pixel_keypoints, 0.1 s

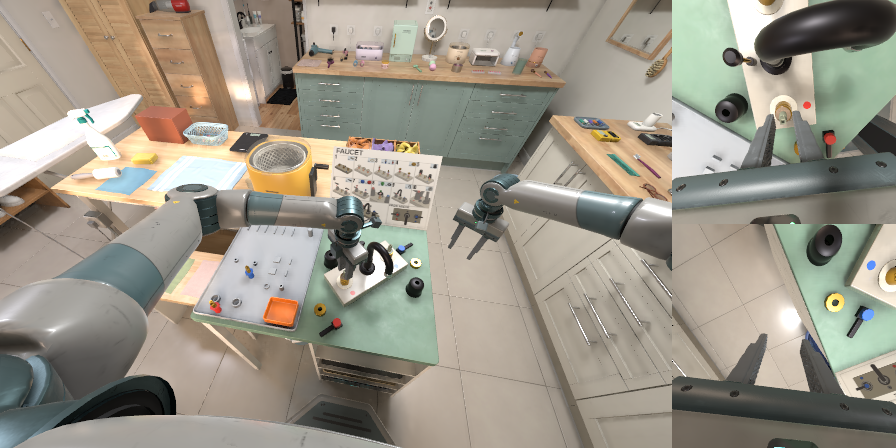R 418 86 805, 0 66 75, -73 -51 46, 54. L 30 150 766, 0 67 75, 54 63 -56, 28. Base. Head 10 48. Camera 777, 0 -67 -75

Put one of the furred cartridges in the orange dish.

R639502500 L510536501511572511507566490 B500500500
